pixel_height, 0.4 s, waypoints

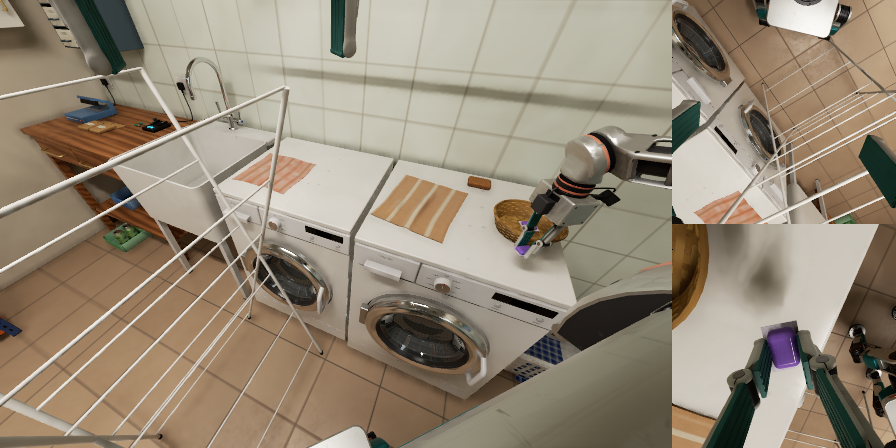R 495 486 449, 0 100 0, 10 0 -100, 26. L -68 36 212, 0 100 0, -94 0 -35, 144. Camera 575, 0 67 74, 100 0 0

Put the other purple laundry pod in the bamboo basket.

R528218088500490500497 L240062539
